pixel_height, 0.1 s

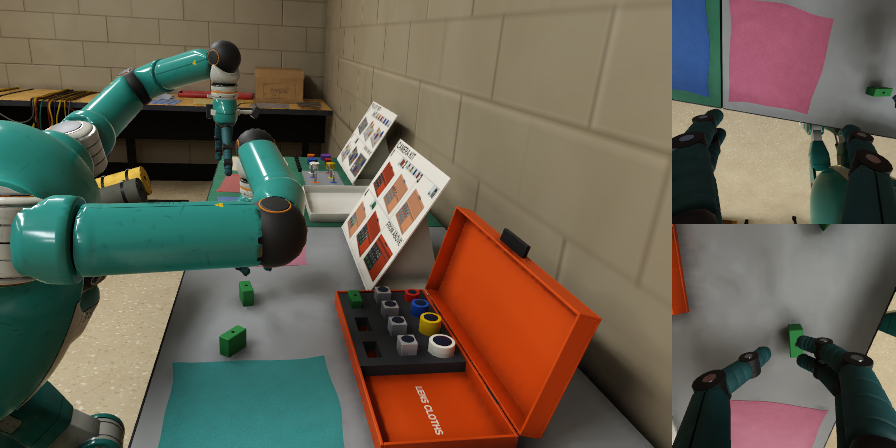R -137 433 945, 0 100 0, -95 0 -32, 28, tips 0 -23 145, 12 22 147, -12 22 147. L -246 287 1199, -1 100 0, 27 0 -96, 126, tips 0 75 145, 12 -74 147, -12 -74 147. Base. Camera 518, 2 34 94, 100 -5 0

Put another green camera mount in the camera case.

R246264084500498500501t500501500i500500500m500500500 L225161231
